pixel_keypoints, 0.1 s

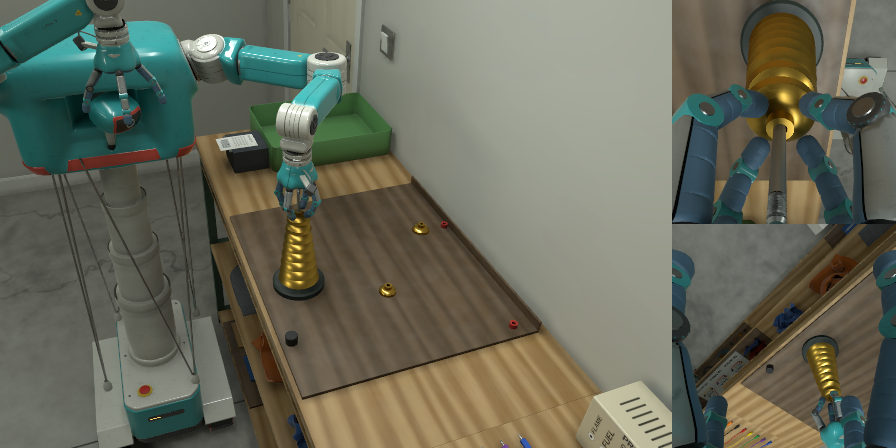R -421 -242 1217, -4 80 60, 94 -17 29, 126, tips 0 -73 123, 72 0 123, 0 72 123, -72 0 123. L -84 -31 1336, -3 80 59, -41 53 -74, 32, tips 0 22 123, 23 0 123, 0 -23 123, -22 0 123. Base. Camera 998, 3 -80 -60

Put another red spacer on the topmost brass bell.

R279231500t500500500m500500500 L461407500454488498467468502t500503500i502500500m500498500r497500501 B500500500
